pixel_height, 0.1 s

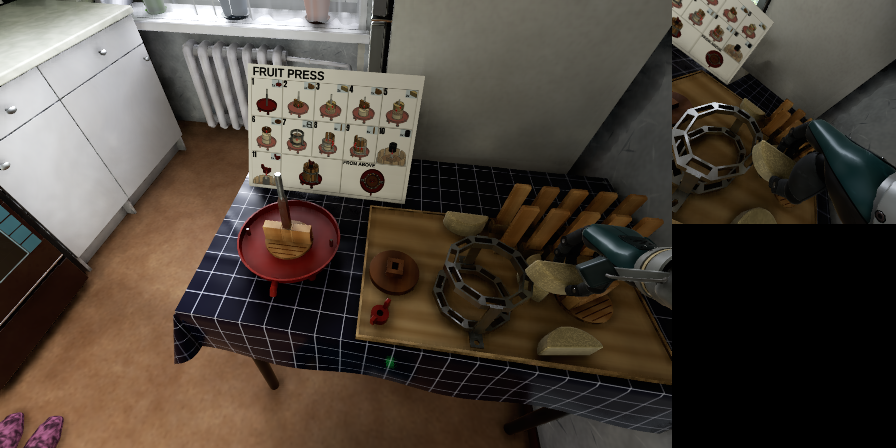R 359 423 262, 3 99 14, 17 -15 97, 33, tips 16 22 124, 24 70 125, 6 70 125, -10 43 56, -22 42 51. Base. Camera 593, 0 76 65, 100 0 0

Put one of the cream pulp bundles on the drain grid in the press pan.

R518250171506500499485t501515497i499492498m500493498r500500500l500500500 B500500500
